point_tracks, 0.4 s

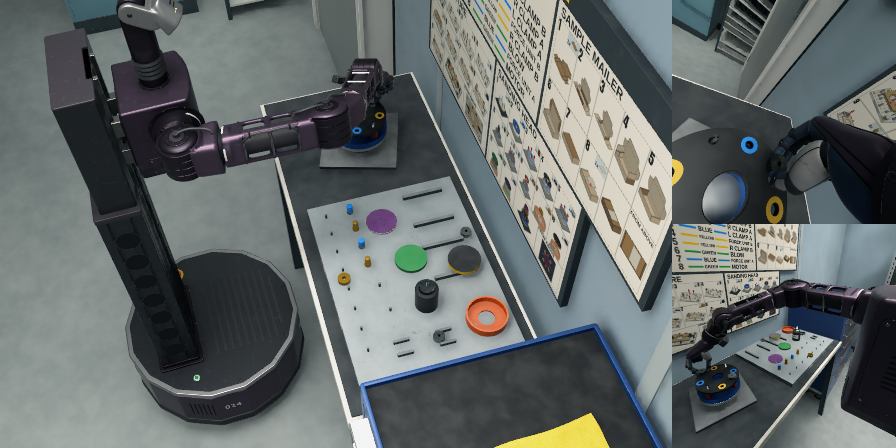R 100 -322 2113, 6 62 78, 31 -76 57, 19, tips 13 23 105, 20 54 105, 6 54 105, -8 34 55, -18 33 49. Base. Camera 1577, -7 -62 -78
0: (372.5, 62.1, 2.019)
1: (371.6, 103.1, 2.102)
2: (375.8, 93.0, 2.124)
3: (0.013, 0.023, 0.105)
4: (0.020, 0.054, 0.105)
5: (0.006, 0.054, 0.105)
6: (-0.008, 0.034, 0.055)
7: (-0.018, 0.033, 0.049)
base: (0.000, 0.000, 0.000)

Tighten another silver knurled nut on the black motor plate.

0: (372.6, 62.1, 2.019)
1: (372.0, 100.8, 2.107)
2: (375.4, 95.0, 2.119)
3: (0.014, 0.036, 0.101)
4: (0.018, 0.046, 0.103)
5: (0.005, 0.049, 0.103)
6: (-0.008, 0.034, 0.051)
7: (-0.017, 0.034, 0.046)
